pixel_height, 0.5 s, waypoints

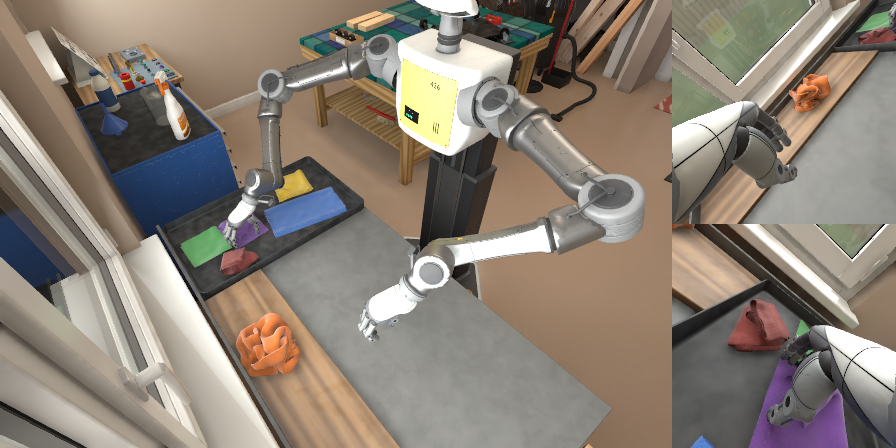R -403 1038 962, -1 100 0, -80 0 -60, 76, tips 11 5 134, 25 97 135, 7 97 135, -11 98 131. L 50 860 486, 0 100 0, 96 0 29, 30, tips 15 -28 135, 24 -74 136, 6 -74 135, -11 -74 132. Base. Camera 1061, -5 72 70, 100 7 0

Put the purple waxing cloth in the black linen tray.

R246237021500500500500t500500500i500500500m500500500r500499500 L380323201500500500500t500500500r500501500
